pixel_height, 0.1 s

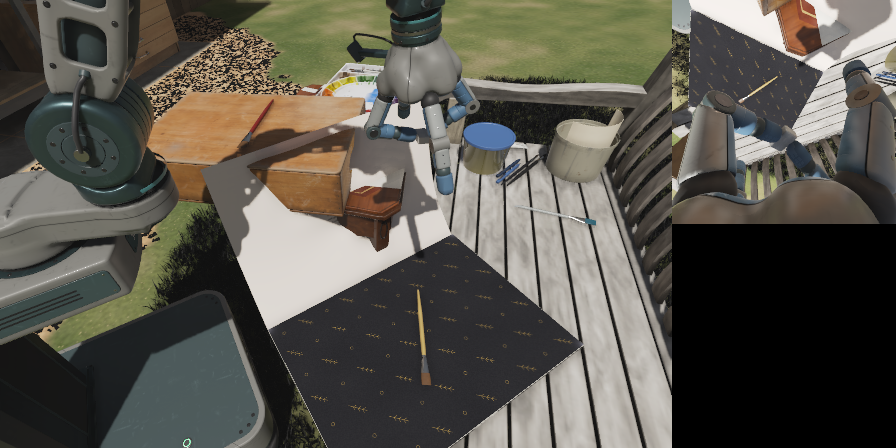R 112 313 494, 14 99 4, 98 -15 14, 15, tips 0 -16 128, 102 0 153, 0 18 128, -102 0 153. Camera 705, -4 69 72, 100 6 0

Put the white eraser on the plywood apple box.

R396129396499509500485t500502499i500500500m500496497r500500500
